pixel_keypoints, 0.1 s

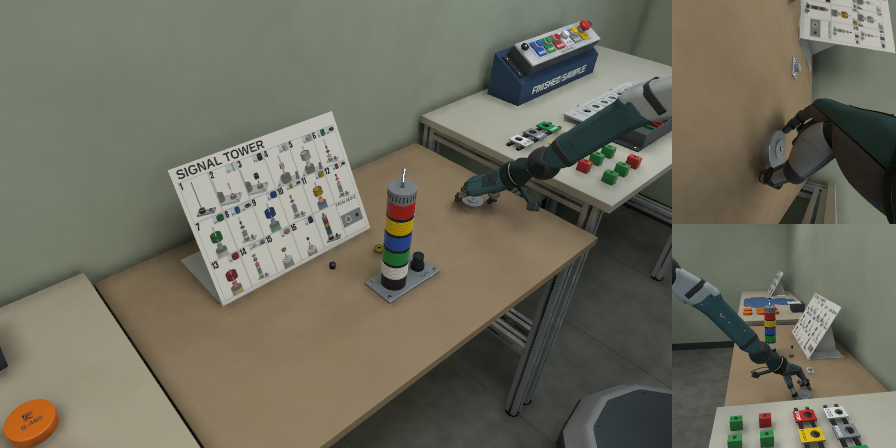R 365 -64 1428, 2 31 95, -100 -4 4, 46, tips 15 5 124, 15 89 126, 6 44 74. Base. Camera 827, 1 -80 -61

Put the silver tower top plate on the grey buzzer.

R647436501646463501624462501t500503500i500498500m500500500 B500500500
